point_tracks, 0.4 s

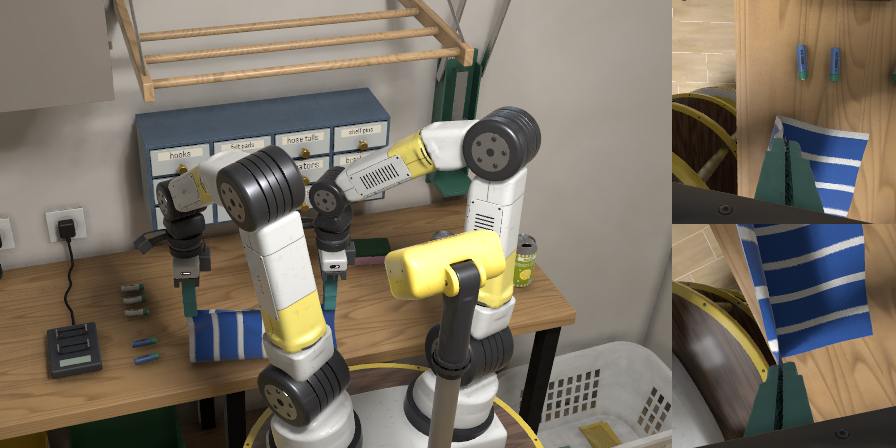R -13 155 1828, -4 83 56, -11 -56 82, 3. L -286 166 1797, -3 82 57, -11 -57 82, 3. Camera 1305, 3 -82 -57
0: (330.4, 252.2, 1.761)
1: (329.1, 304.1, 1.819)
2: (327.9, 296.9, 1.837)
10: (185.7, 258.4, 1.729)
11: (189.6, 303.6, 1.806)
12: (189.4, 311.0, 1.788)

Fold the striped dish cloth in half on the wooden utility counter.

0: (328.0, 248.8, 1.832)
1: (326.9, 299.1, 1.890)
2: (325.7, 291.6, 1.910)
10: (188.5, 255.3, 1.799)
11: (192.1, 298.5, 1.878)
12: (191.9, 306.2, 1.858)
